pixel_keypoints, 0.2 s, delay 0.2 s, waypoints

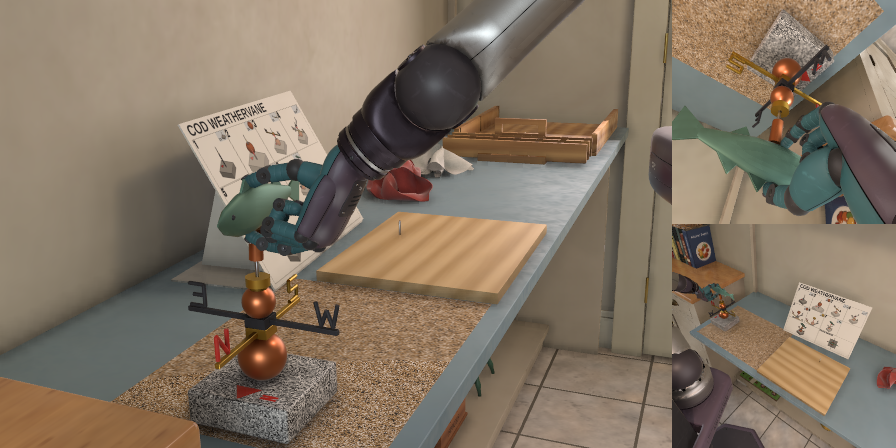R -84 -14 837, -90 -1 43, 4 99 10, 27, tips 15 17 124, 15 74 125, 6 45 62, -10 42 56, -22 42 51. Base. Camera 1257, -3 -96 -28

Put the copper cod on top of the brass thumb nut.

R524501505419476506420522504t503529493i504471491m500500500r501499501l501499500 B500500500
